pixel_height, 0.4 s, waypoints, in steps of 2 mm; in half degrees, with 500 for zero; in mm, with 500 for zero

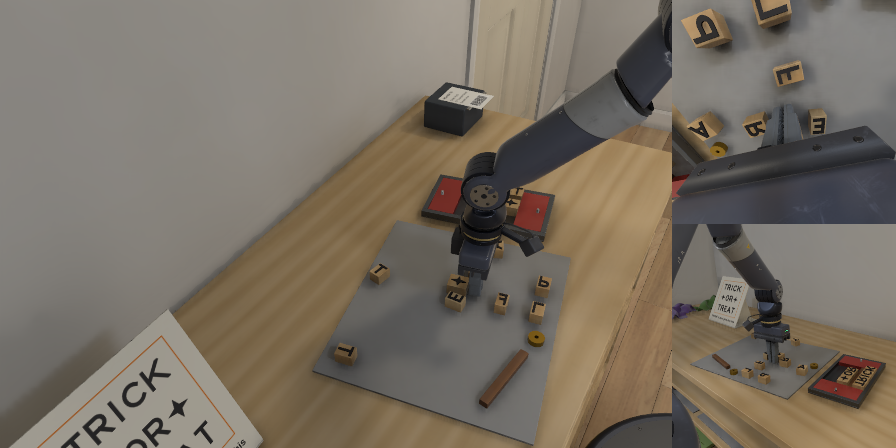R 189 730 702, 0 100 0, -39 0 -92, 4. Camera 1553, -5 63 77, 100 7 0

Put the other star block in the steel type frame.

R459283410500500500503
